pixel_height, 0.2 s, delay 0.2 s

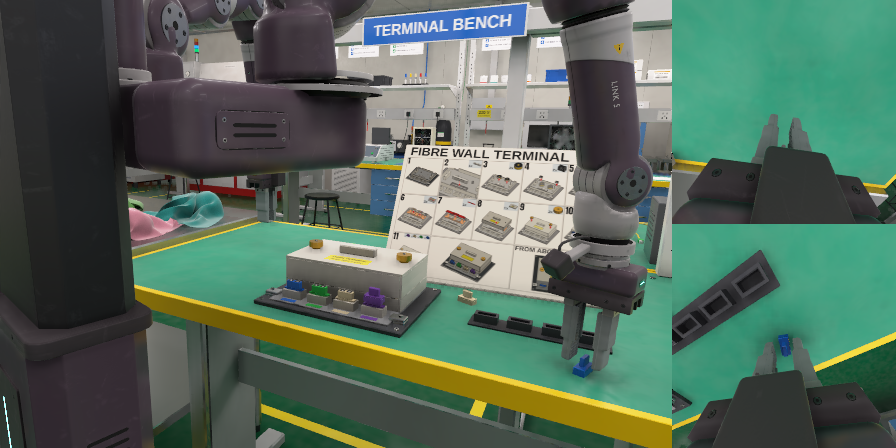R 325 281 554, -1 100 1, 67 1 -74, 26. L -166 224 1134, 0 100 0, -47 0 -88, 19. Base. Camera 308, 0 21 98, 100 -2 0

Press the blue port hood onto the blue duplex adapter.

R583354023500500500500 L266215083 B500500500
